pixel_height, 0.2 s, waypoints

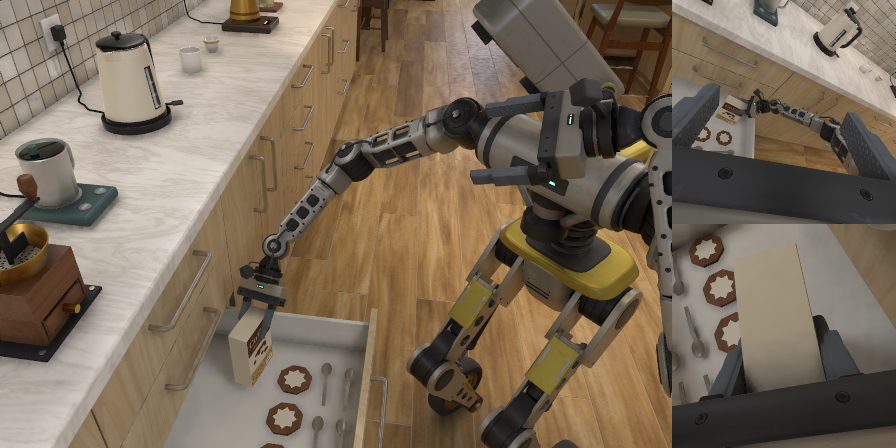R -190 951 880, -26 71 -66, -93 0 37, 49. L 211 322 642, -83 35 44, 30 -39 87, 110. Camera 1137, 1 58 81, 100 -1 0

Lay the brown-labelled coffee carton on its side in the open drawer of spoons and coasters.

R250330182500502500491 L488141814500500500500
